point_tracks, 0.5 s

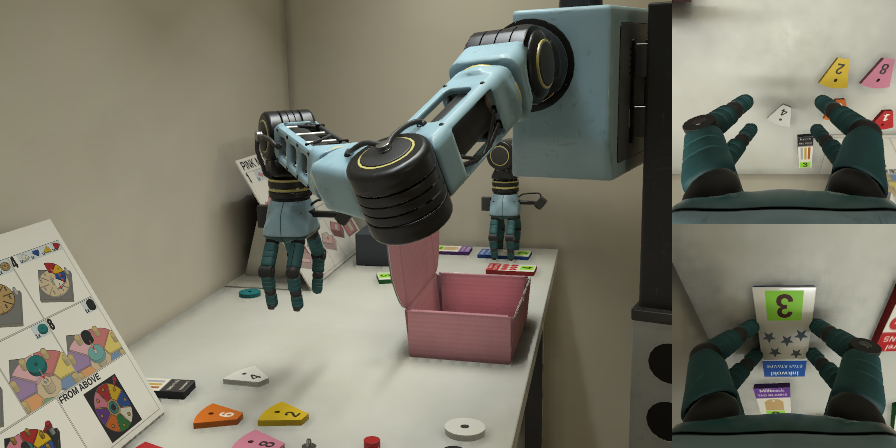R 386 60 1894, 4 98 20, -35 20 -91, 50, tips 19 -33 130, 19 34 131, -19 34 131, -19 -33 131. L -57 95 1168, 4 98 20, -31 20 -93, 63, tips 19 40 131, 19 -40 131, -19 -40 131, -19 40 131. Base. Camera 1263, -4 -98 -20
0: (504.4, 197.5, 1.871)
1: (506.8, 246.0, 1.927)
2: (501.6, 253.0, 1.862)
3: (0.019, -0.033, 0.130)
4: (0.019, 0.034, 0.131)
5: (-0.019, 0.034, 0.131)
6: (-0.019, -0.033, 0.131)
10: (290.1, 206.6, 1.144)
11: (283.3, 299.0, 1.130)
12: (304.3, 282.7, 1.207)
13: (0.019, 0.040, 0.131)
14: (0.019, -0.040, 0.131)
15: (-0.019, -0.040, 0.131)
16: (-0.019, 0.040, 0.131)
base: (0.000, 0.000, 0.000)

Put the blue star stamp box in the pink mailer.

0: (502.0, 161.7, 1.828)
1: (504.6, 213.0, 1.876)
2: (500.4, 217.7, 1.825)
3: (0.019, -0.020, 0.128)
4: (0.019, 0.012, 0.126)
5: (-0.019, 0.012, 0.126)
6: (-0.019, -0.010, 0.125)
10: (290.5, 206.1, 1.145)
11: (283.6, 298.5, 1.130)
12: (304.8, 282.1, 1.208)
13: (0.019, 0.039, 0.131)
